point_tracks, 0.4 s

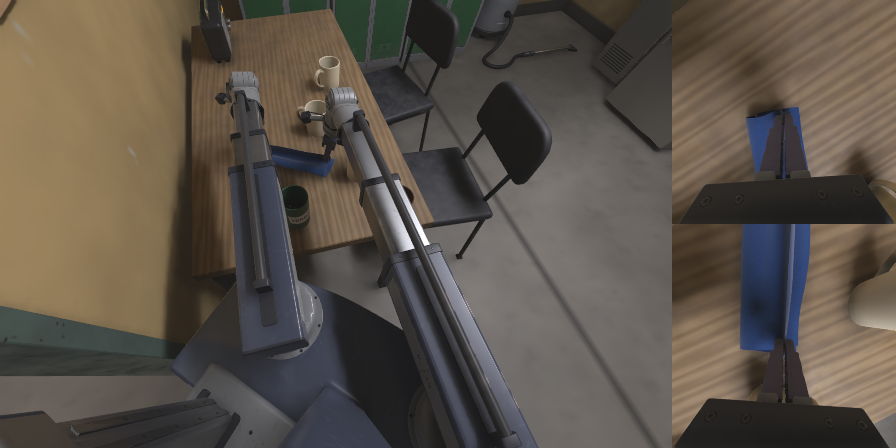R -30 -217 889, -18 34 92, 28 -88 38, 3. L -277 -270 918, -18 34 92, 27 -88 38, 3. Camera 710, 0 -48 -88
0: (331.8, 132.0, 0.778)
1: (324.7, 158.8, 0.885)
2: (326.7, 153.2, 0.893)
10: (248.2, 117.0, 0.808)
11: (253.3, 139.5, 0.922)
12: (250.7, 144.7, 0.914)

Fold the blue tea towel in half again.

0: (333.4, 119.1, 0.803)
1: (325.8, 154.5, 0.887)
2: (327.9, 150.0, 0.904)
10: (251.8, 104.8, 0.832)
11: (254.7, 136.8, 0.931)
12: (252.2, 140.0, 0.918)
